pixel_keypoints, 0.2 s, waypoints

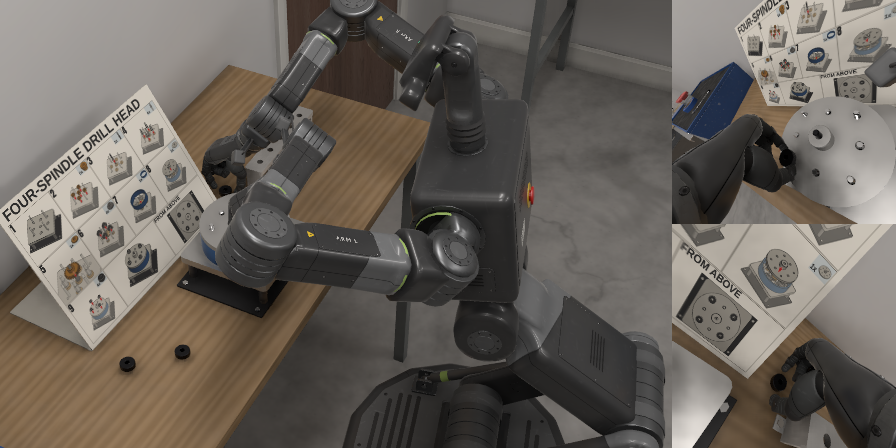R -228 -76 2081, 0 73 68, -92 -27 29, 24, tips 15 20 124, 15 74 125, 6 43 74, -10 40 66, -21 39 59. L -149 21 1815, 0 73 68, 96 -20 21, 12, tips 15 -28 124, 15 -65 125, 7 -45 63, -10 -43 56, -22 -42 50. Camera 1391, 0 -73 -68

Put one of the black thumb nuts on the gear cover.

R385375500400449500379438500t500500500i500499500m500500500r500500500l500500500 L413441500422515500411518501t501491498i501509498m500500500r500500500l501500500
